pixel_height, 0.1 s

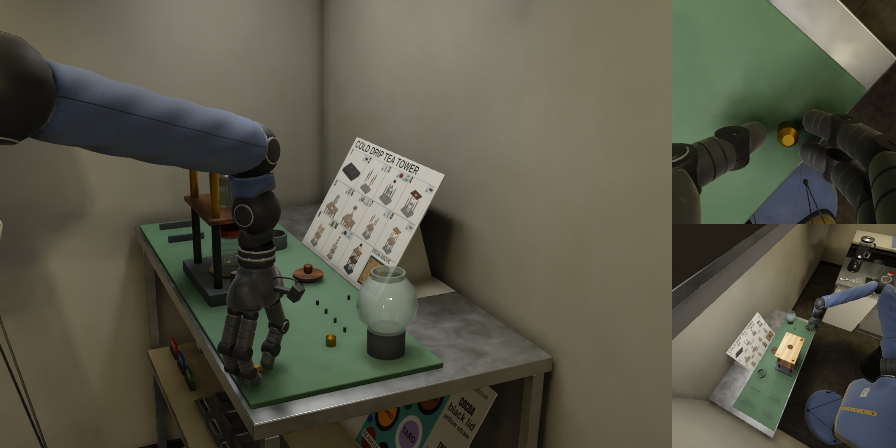R -126 608 1131, -1 100 -3, -52 -4 -85, 30, tips 0 -27 176, 15 25 178, -15 25 178. Base. Camera 643, 0 31 95, 100 -1 0

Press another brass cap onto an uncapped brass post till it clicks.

R257364034500500500501t500500500i500500500m500500500 B500500500
